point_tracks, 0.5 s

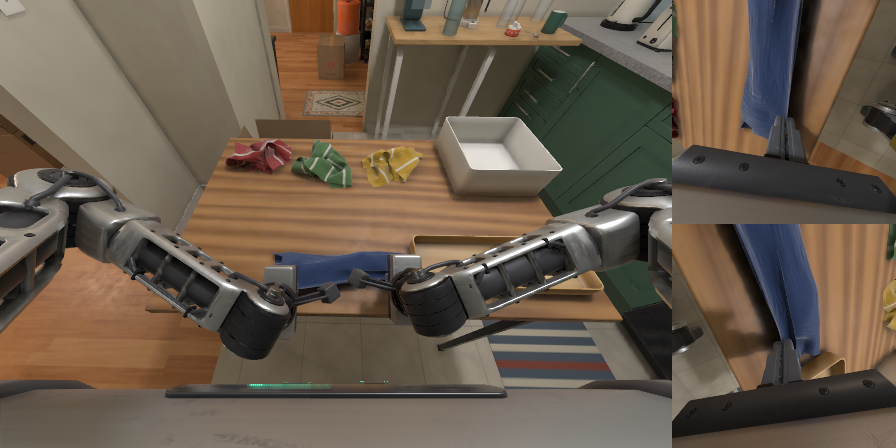R 118 119 480, 1 11 99, 1 -99 11, 2. L -91 135 468, 1 10 99, -1 99 -10, 2. Base. Head 0 54. Camera 1339, 0 -58 -81
0: (407.4, 289.0, 0.360)
1: (390.0, 284.0, 0.478)
2: (389.8, 273.4, 0.481)
10: (276.1, 302.1, 0.348)
11: (291.4, 293.3, 0.467)
12: (291.7, 282.5, 0.469)
base: (0.000, 0.000, 0.000)
head: (0.000, 0.948)

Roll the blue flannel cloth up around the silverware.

0: (407.7, 290.5, 0.360)
1: (390.3, 285.4, 0.479)
2: (390.1, 273.3, 0.481)
10: (275.8, 302.6, 0.349)
11: (291.0, 294.3, 0.467)
12: (291.4, 282.3, 0.470)
